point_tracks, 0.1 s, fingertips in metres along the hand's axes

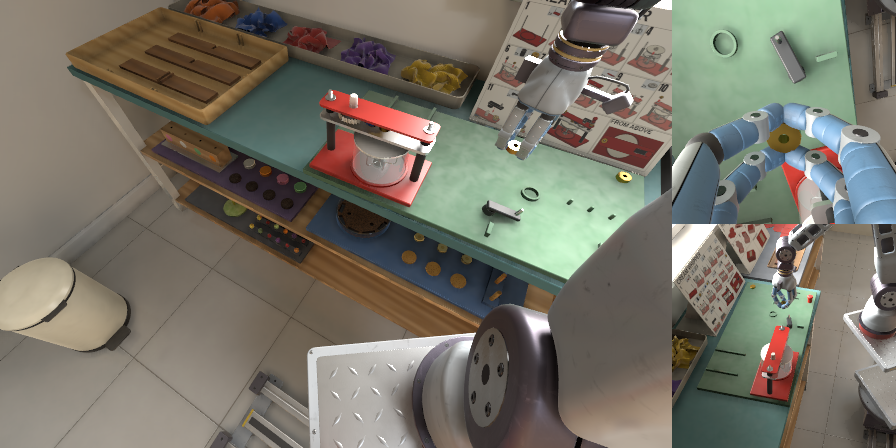R 313 -137 528, 1 55 83, -69 61 -40, 0, tips 19 -6 145, 18 6 145, -18 6 145, -18 -5 146. Head -5 56. Camera 534, 0 -55 -83
0: (556.4, 79.4, 0.428)
1: (517.4, 141.6, 0.532)
2: (512.2, 147.4, 0.524)
3 thumb: (0.019, -0.006, 0.145)
4 index: (0.018, 0.006, 0.145)
5 middle: (-0.018, 0.006, 0.145)
6 ring: (-0.018, -0.005, 0.146)
head: (-0.086, 0.986)

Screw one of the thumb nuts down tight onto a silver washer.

0: (531.3, 58.1, 0.418)
1: (495.6, 125.4, 0.523)
2: (491.8, 131.8, 0.514)
3 thumb: (0.018, 0.004, 0.141)
4 index: (0.018, -0.008, 0.139)
5 middle: (-0.018, -0.008, 0.138)
6 ring: (-0.018, 0.009, 0.139)
